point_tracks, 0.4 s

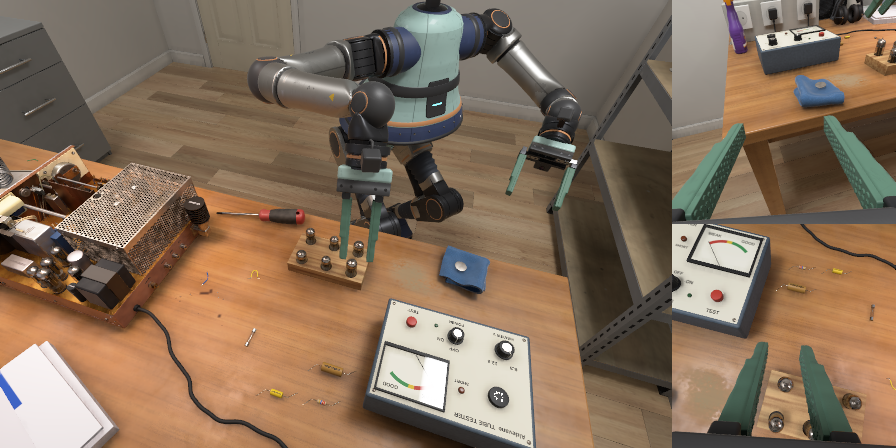R 34 46 565, -8 97 22, -99 -11 9, 32. L 404 -57 709, -47 83 -31, -87 -37 34, 80. Camera 574, 1 -68 -74
0: (363.5, 177.7, 0.538)
1: (371.9, 253.2, 0.562)
2: (340.2, 249.6, 0.567)
10: (548.9, 150.8, 0.747)
11: (507.4, 187.3, 0.726)
12: (559.0, 203.9, 0.693)

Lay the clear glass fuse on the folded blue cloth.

0: (309.1, 203.0, 0.535)
1: (315.6, 278.4, 0.559)
2: (284.9, 272.3, 0.566)
